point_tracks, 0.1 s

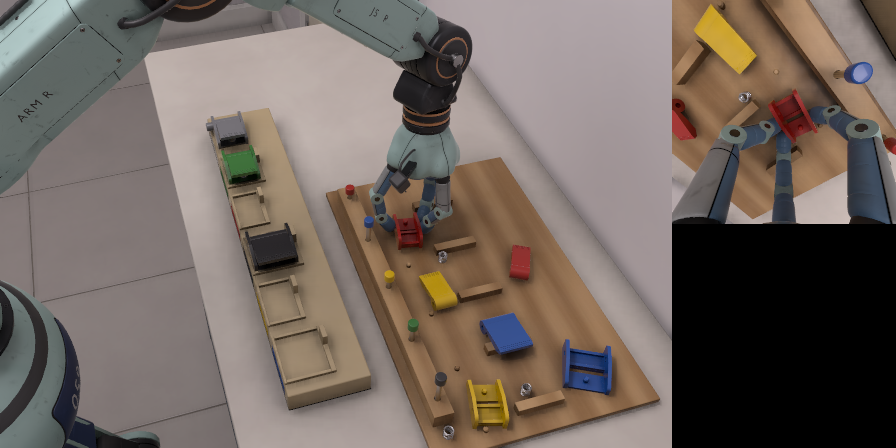R 115 -6 1056, 1 81 59, -58 -48 66, 26, tips 0 -11 146, 35 20 147, -10 5 147. Base. Camera 794, 0 -69 -73
0: (423.4, 143.0, 0.984)
1: (429.4, 226.6, 1.040)
2: (407.8, 210.8, 1.071)
3: (0.000, -0.011, 0.146)
4: (0.035, 0.020, 0.147)
5: (-0.010, 0.005, 0.147)
base: (0.000, 0.000, 0.000)

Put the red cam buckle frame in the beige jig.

0: (422.9, 134.0, 0.974)
1: (425.2, 216.3, 1.034)
2: (410.7, 205.7, 1.055)
3: (0.000, -0.010, 0.146)
4: (0.030, 0.018, 0.146)
5: (-0.007, 0.005, 0.146)
